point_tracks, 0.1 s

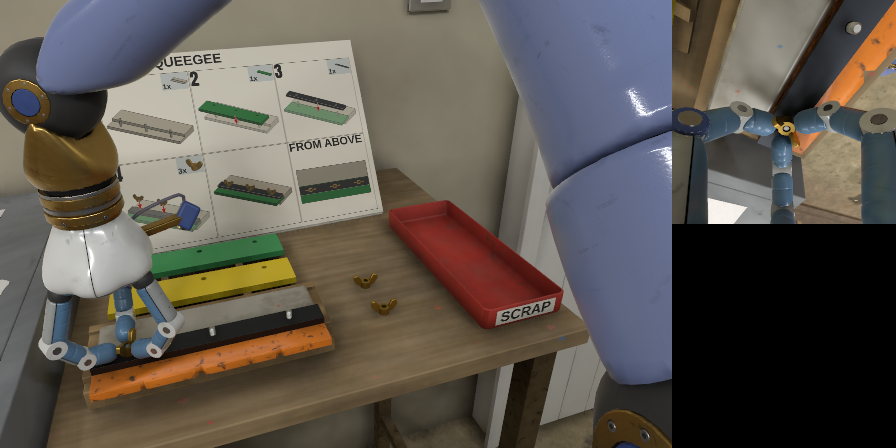R -205 124 483, 2 89 47, 29 44 -85, 16, tips 0 -16 131, 15 9 132, -14 6 132. Base. Camera 381, -2 -89 -46
0: (94.9, 243.5, 0.427)
1: (126.5, 338.2, 0.498)
2: (123.8, 362.7, 0.467)
3: (0.000, -0.016, 0.131)
4: (0.015, 0.009, 0.132)
5: (-0.014, 0.006, 0.132)
base: (0.000, 0.000, 0.000)

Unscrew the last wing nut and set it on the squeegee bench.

0: (95.7, 243.4, 0.427)
1: (142.5, 330.3, 0.509)
2: (107.9, 371.2, 0.458)
3: (0.000, -0.028, 0.133)
4: (0.024, 0.014, 0.132)
5: (-0.024, 0.013, 0.132)
